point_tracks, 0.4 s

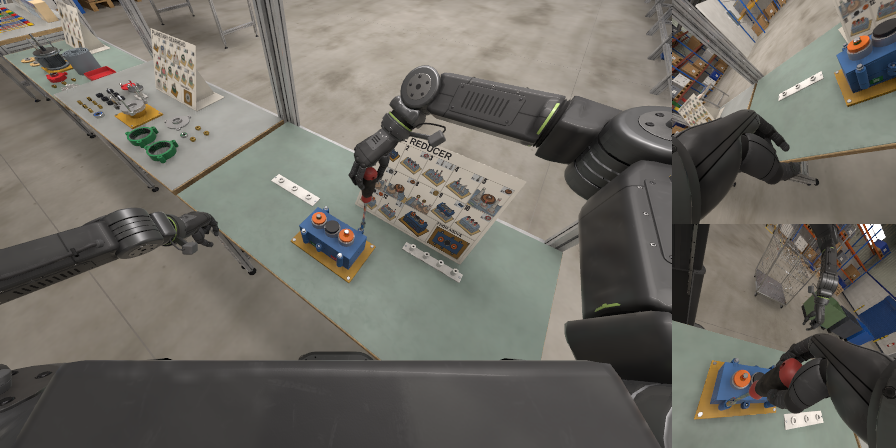R 77 -101 528, 0 56 83, -92 32 -21, 26, tips 13 20 104, 20 59 105, 5 58 105, -9 36 47, -18 36 42. L -323 37 585, 0 56 83, -17 82 -55, 10, tips 13 -24 105, 13 -56 106, 5 -37 62, -9 -34 55, -18 -33 50. Base. Head 0 56. Camera 1549, 0 -56 -83
0: (374.7, 135.2, 0.428)
1: (376.1, 177.4, 0.533)
2: (358.7, 182.9, 0.523)
3: (0.013, 0.020, 0.104)
4: (0.020, 0.059, 0.105)
5: (0.005, 0.058, 0.105)
6: (-0.009, 0.036, 0.047)
7: (-0.018, 0.036, 0.042)
10: (186.3, 209.0, 0.486)
11: (208.8, 242.0, 0.577)
12: (214.2, 232.2, 0.594)
13: (0.013, -0.024, 0.105)
14: (0.013, -0.056, 0.106)
15: (0.005, -0.037, 0.062)
16: (-0.009, -0.034, 0.055)
17: (-0.018, -0.033, 0.050)
base: (0.000, 0.000, 0.000)
head: (0.000, 0.976)

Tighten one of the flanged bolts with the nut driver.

0: (374.0, 137.8, 0.435)
1: (372.5, 179.9, 0.538)
2: (360.7, 183.6, 0.531)
3: (0.015, 0.041, 0.097)
4: (0.018, 0.047, 0.102)
5: (0.005, 0.048, 0.102)
10: (186.3, 209.0, 0.486)
11: (208.8, 242.0, 0.577)
12: (214.2, 232.3, 0.593)
13: (0.013, -0.023, 0.105)
14: (0.013, -0.055, 0.106)
15: (0.005, -0.036, 0.062)
head: (-0.002, 0.976)
